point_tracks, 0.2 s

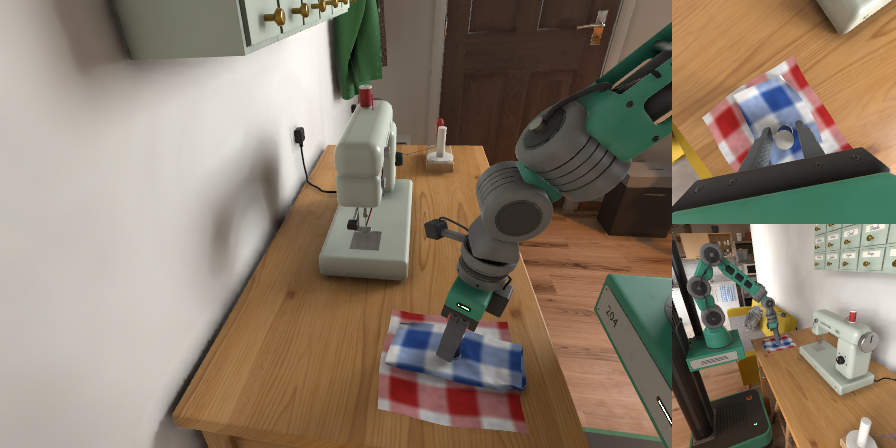R 180 181 602, -8 80 60, 54 -47 70, 40. Camera 511, -6 -85 -52
0: (473.7, 285.5, 0.530)
1: (443.8, 353.0, 0.581)
2: (456.9, 326.7, 0.623)

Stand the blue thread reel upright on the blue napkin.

0: (473.6, 285.5, 0.530)
1: (443.2, 354.3, 0.579)
2: (457.5, 325.6, 0.625)
